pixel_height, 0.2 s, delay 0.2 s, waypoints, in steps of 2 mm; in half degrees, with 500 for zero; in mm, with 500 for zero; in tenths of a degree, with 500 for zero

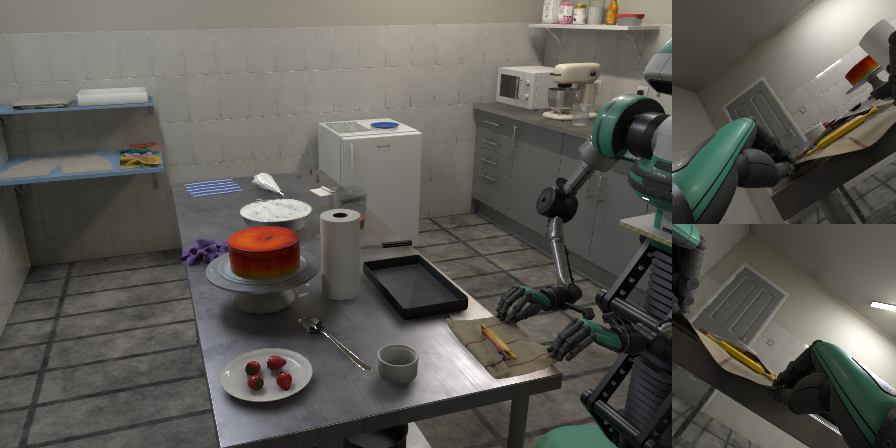R 429 746 1329, -78 50 -38, -45 -87 -22, 0, tips 13 41 125, 21 51 126, 4 50 126, -13 47 122, -27 49 109. L 487 729 1155, -83 54 -14, 53 84 9, 0, tips 14 -42 125, 21 -51 126, 3 -49 126, -12 -47 122, -28 -49 109. Base. Camera 1594, 0 34 94, 100 1 0

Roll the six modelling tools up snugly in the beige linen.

R507317427501500498500t506535482i497479490m501490494r500499500l500501500 L554350432500500500501t505464481i498521490m502510494r500500500l501499501 B500500500
